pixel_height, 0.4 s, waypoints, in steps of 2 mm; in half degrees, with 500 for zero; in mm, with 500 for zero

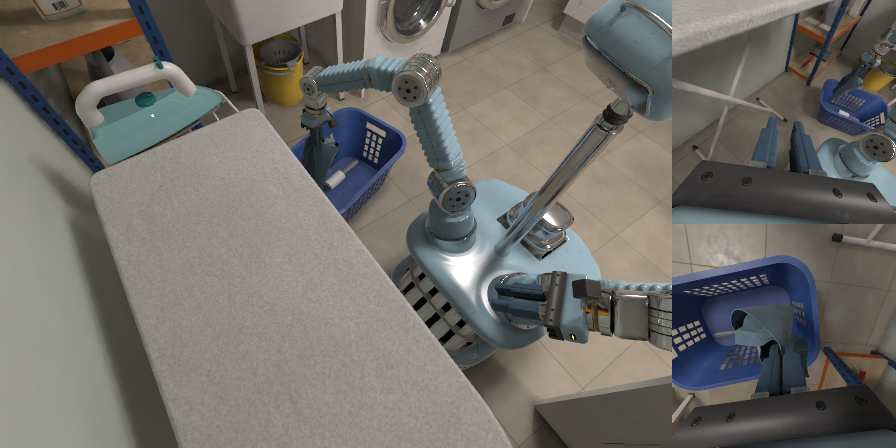R -82 900 876, -4 100 -5, -65 -6 -76, 6. L 277 597 205, -74 58 35, 42 0 91, 20. Camera 1424, -2 86 51, 100 2 0

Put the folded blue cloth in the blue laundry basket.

R317151233500500500501 L490307385500500500501
